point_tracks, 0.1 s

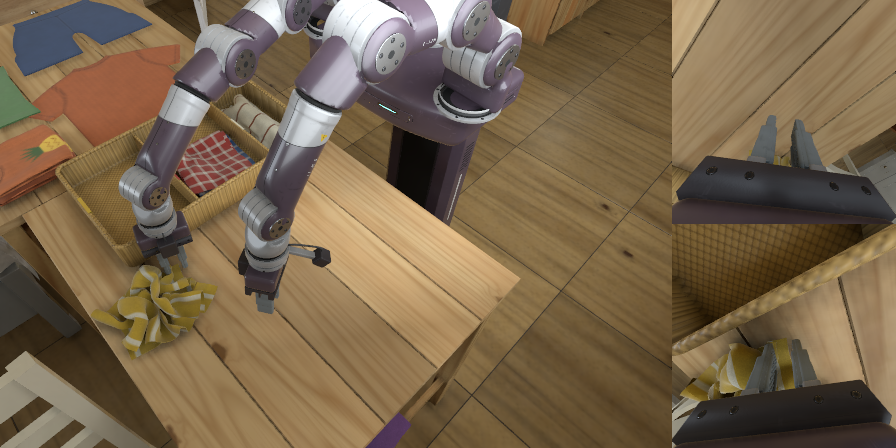R -339 81 956, -4 64 77, 88 -34 33, 24. L -122 136 824, -10 68 73, -19 71 -68, 24. Base. Camera 831, -1 -61 -79
0: (159.1, 225.3, 0.864)
1: (163.2, 265.6, 0.949)
2: (184.2, 258.0, 0.963)
10: (266.6, 256.9, 0.736)
11: (263.9, 308.2, 0.809)
12: (270.9, 288.5, 0.839)
base: (0.000, 0.000, 0.000)

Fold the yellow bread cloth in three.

0: (160.1, 228.0, 0.871)
1: (164.0, 267.9, 0.955)
2: (184.8, 260.3, 0.970)
10: (266.7, 256.9, 0.736)
11: (263.9, 308.2, 0.809)
12: (270.9, 288.5, 0.839)
